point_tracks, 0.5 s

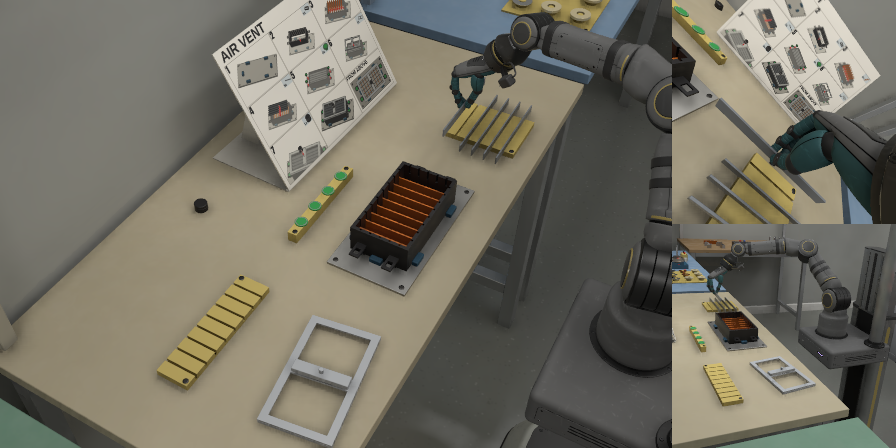R 257 -243 1582, 1 69 72, -86 -36 36, 0, tips 13 33 104, 20 45 106, 5 45 106. Base. Camera 1922, -2 -70 -71
0: (470.5, 49.7, 1.496)
1: (468.4, 102.5, 1.579)
2: (459.1, 99.5, 1.586)
3: (0.013, 0.033, 0.104)
4: (0.020, 0.045, 0.106)
5: (0.005, 0.045, 0.106)
base: (0.000, 0.000, 0.000)

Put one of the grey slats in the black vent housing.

0: (453.2, 90.2, 1.392)
1: (450.9, 144.4, 1.476)
2: (441.1, 140.8, 1.482)
3: (0.014, 0.039, 0.103)
4: (0.019, 0.041, 0.104)
5: (0.005, 0.042, 0.104)
